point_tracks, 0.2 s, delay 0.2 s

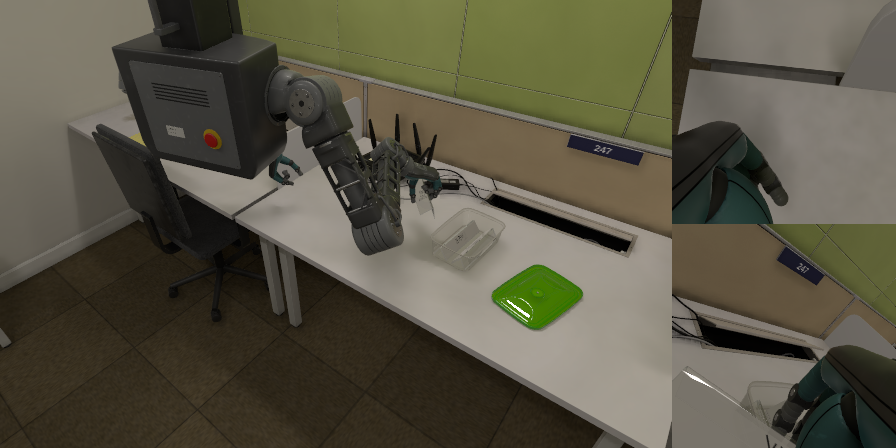R 298 -92 1400, 25 77 58, 97 -24 -10, 38, tips 14 -3 124, 22 50 123, 3 50 122, -9 33 67. L -149 -167 1577, 76 48 44, 65 -62 -44, 21, tips 15 -21 124, 15 -72 125, 7 -44 74, -10 -40 66. Base. Camera 955, -4 -79 -61
0: (422.6, 162.5, 1.330)
1: (418.7, 196.6, 1.403)
2: (436.5, 192.1, 1.397)
3: (0.014, -0.003, 0.124)
4: (0.022, 0.050, 0.123)
5: (0.003, 0.050, 0.122)
6: (-0.009, 0.033, 0.067)
10: (266.5, 158.9, 1.524)
11: (297.4, 173.1, 1.568)
12: (290.4, 180.8, 1.587)
13: (0.015, -0.021, 0.124)
14: (0.015, -0.072, 0.125)
15: (0.007, -0.044, 0.074)
16: (-0.010, -0.040, 0.066)
base: (0.000, 0.000, 0.000)

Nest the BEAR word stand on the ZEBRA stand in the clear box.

0: (452.8, 176.8, 1.311)
1: (454.9, 211.9, 1.370)
2: (468.4, 210.9, 1.345)
3: (0.013, 0.008, 0.125)
4: (0.020, 0.043, 0.120)
5: (0.005, 0.042, 0.118)
10: (266.6, 159.0, 1.525)
11: (297.5, 173.2, 1.569)
12: (290.5, 180.8, 1.587)
14: (0.014, -0.072, 0.125)
16: (-0.010, -0.040, 0.065)
